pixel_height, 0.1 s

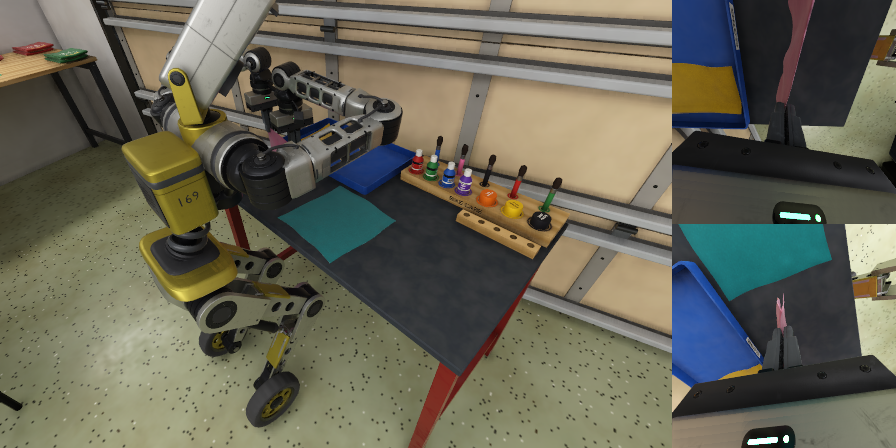R -135 484 889, 0 100 0, -83 0 -55, 2. L -235 483 1040, 0 100 0, -83 0 -56, 2. Base. Camera 648, -2 66 75, 100 3 0

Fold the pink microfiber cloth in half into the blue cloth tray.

R295148164500500500502 L268127165500500500502 B500500469
